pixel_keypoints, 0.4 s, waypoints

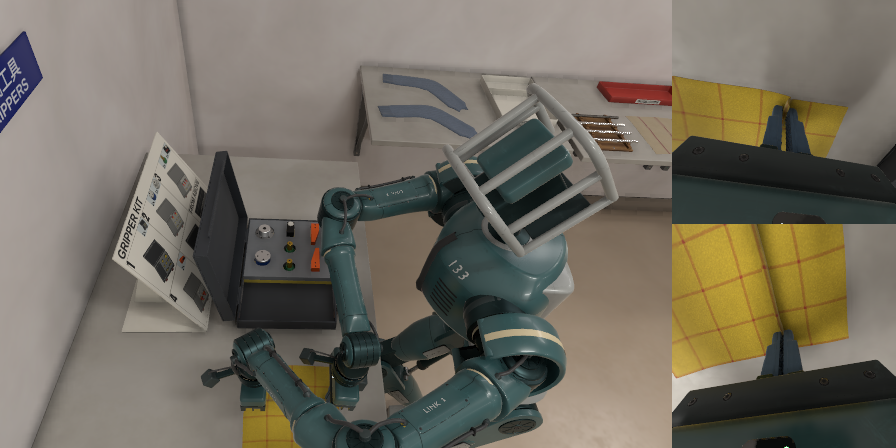R -10 373 1017, -26 68 68, -3 -71 70, 2. L -167 370 1003, -9 70 71, -3 -72 70, 7. Base. Camera 999, 9 -70 -71

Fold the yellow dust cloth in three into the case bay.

R510719501494763503494753499 L419720500421753498420768502 B500500500
